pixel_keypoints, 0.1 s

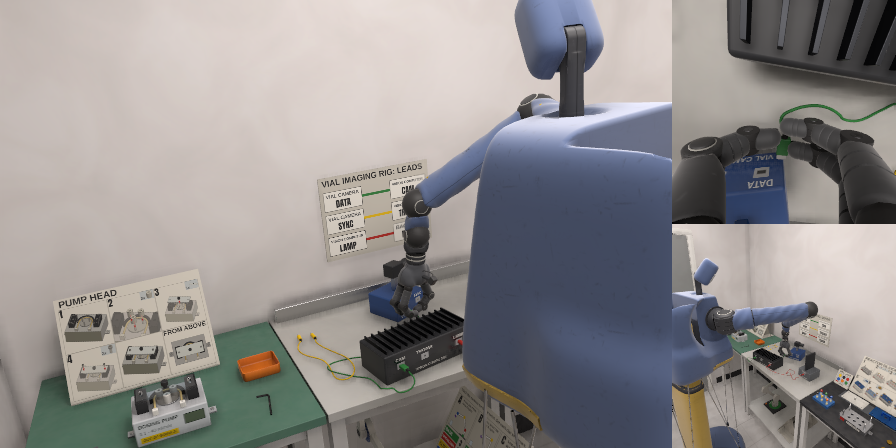R 241 281 1780, 0 94 33, -82 19 -53, 3, tips 0 -15 158, 15 5 159, -15 16 160. Base. Camera 860, -11 -95 -29

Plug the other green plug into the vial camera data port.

R583578514582629512580631514t500513492i500491494m500487494 B500500500
